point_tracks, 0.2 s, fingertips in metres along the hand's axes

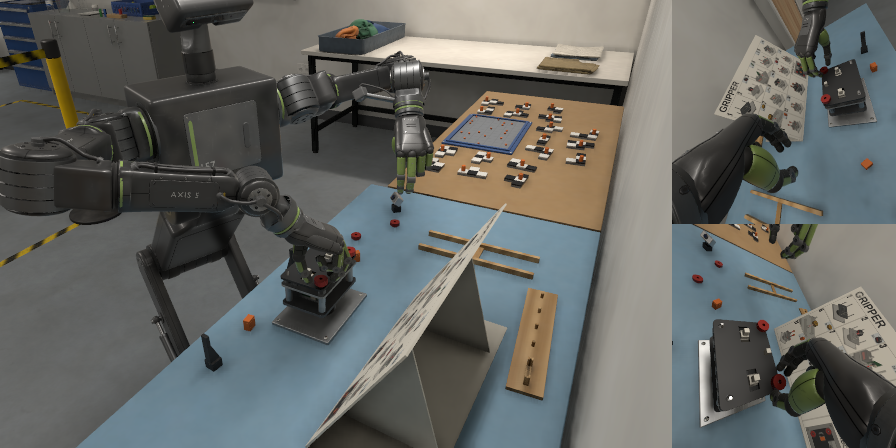R -28 93 919, 2 87 49, 95 -18 27, 29, tips 15 25 124, 24 69 125, 7 69 125, -10 40 66, -21 39 59. L 142 -87 1071, 3 87 49, -2 -49 87, 30, tips 16 -24 124, 23 -69 126, 6 -69 126, -9 -40 66, -21 -39 60. Base. Camera 673, -2 -87 -50
0: (317.2, 216.4, 0.860)
1: (306.6, 276.9, 0.912)
2: (332.4, 271.4, 0.926)
3 thumb: (0.015, 0.025, 0.124)
4 index: (0.024, 0.069, 0.125)
5 middle: (0.007, 0.069, 0.125)
6 ring: (-0.010, 0.040, 0.066)
7 little: (-0.021, 0.039, 0.059)
10: (404.6, 127.5, 1.012)
11: (400.6, 177.2, 1.092)
12: (403.8, 187.1, 1.049)
13 thumb: (0.016, -0.024, 0.124)
14 index: (0.023, -0.069, 0.126)
15 middle: (0.006, -0.069, 0.126)
16 ring: (-0.009, -0.040, 0.066)
17 little: (-0.021, -0.039, 0.060)
base: (0.000, 0.000, 0.000)

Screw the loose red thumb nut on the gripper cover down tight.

0: (317.5, 217.1, 0.860)
1: (308.7, 279.8, 0.906)
2: (330.5, 269.9, 0.932)
10: (404.4, 127.5, 1.011)
11: (400.5, 177.2, 1.092)
12: (403.6, 187.0, 1.049)
13 thumb: (0.016, -0.025, 0.124)
15 middle: (0.006, -0.069, 0.125)
16 ring: (-0.010, -0.039, 0.065)
17 little: (-0.021, -0.039, 0.059)
